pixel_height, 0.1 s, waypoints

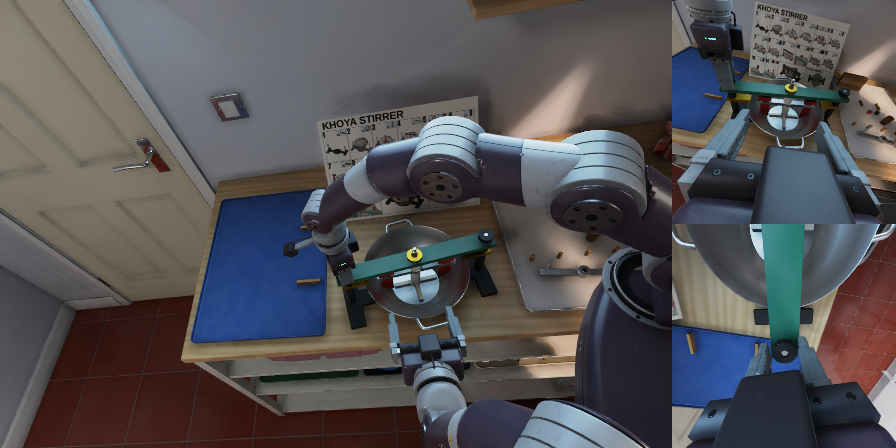R -122 771 429, 0 100 0, 35 0 -94, 40. L 34 709 279, -5 40 92, 100 0 5, 94. Base. Camera 937, -14 80 58, 98 18 0

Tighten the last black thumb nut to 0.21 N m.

R342270166500450500500 L420318228500500500500 B499500500
